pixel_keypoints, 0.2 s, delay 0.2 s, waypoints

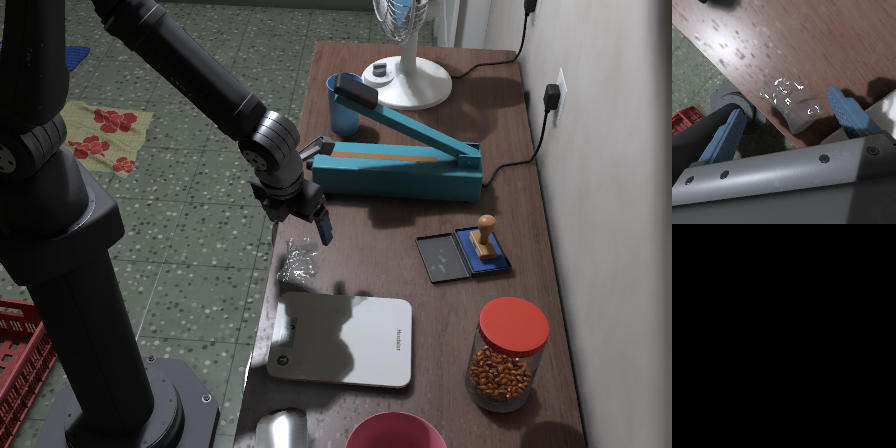R -62 2 1232, 16 55 82, 84 37 -40, 100. Camera 1759, 0 -72 -70

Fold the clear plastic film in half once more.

R460430521431498499498511523
